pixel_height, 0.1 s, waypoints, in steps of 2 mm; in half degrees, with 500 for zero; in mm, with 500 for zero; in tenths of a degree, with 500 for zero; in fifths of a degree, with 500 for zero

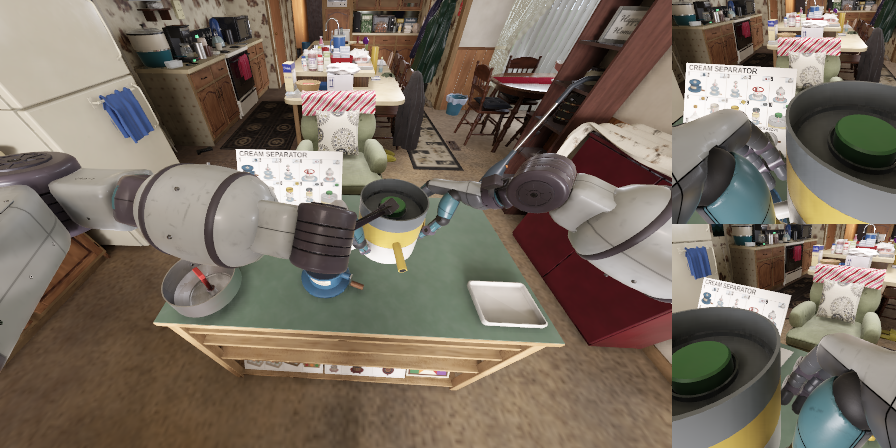R 205 406 414, -49 87 -10, -21 -1 98, 51, tips 21 22 153, 30 93 154, 6 93 155. L 52 407 361, 45 87 21, 41 0 -91, 50, tips 22 -23 153, 30 -94 154, 5 -93 154. Base. Head 0 45. Camera 1458, 0 71 71, 100 0 0

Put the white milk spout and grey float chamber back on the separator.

R387217527500500500497t507503501i501499500m500500499 L331231527500501499497t505499500i501503500m500501500 B500500500
